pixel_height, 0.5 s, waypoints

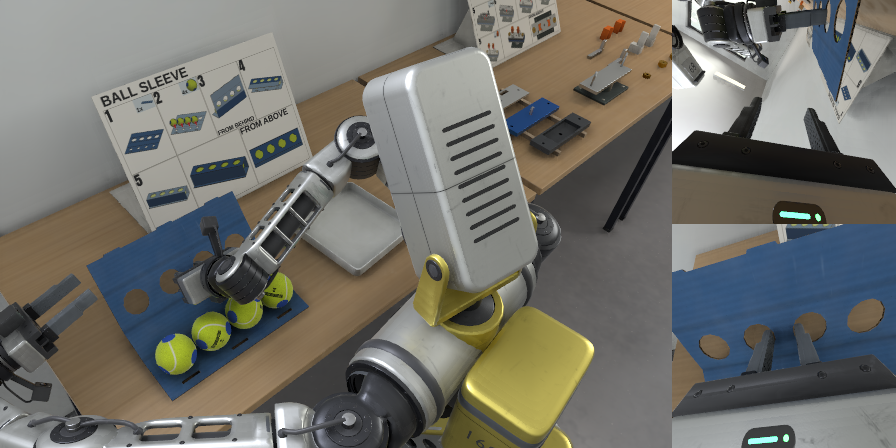R -211 830 701, -53 63 57, 73 0 68, 30. L -346 731 572, 65 -22 72, -64 34 69, 60. Base. Camera 899, 4 70 71, 100 -6 0

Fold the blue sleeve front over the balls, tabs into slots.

R191271076506501506494 L083292146490503498484 B500500500
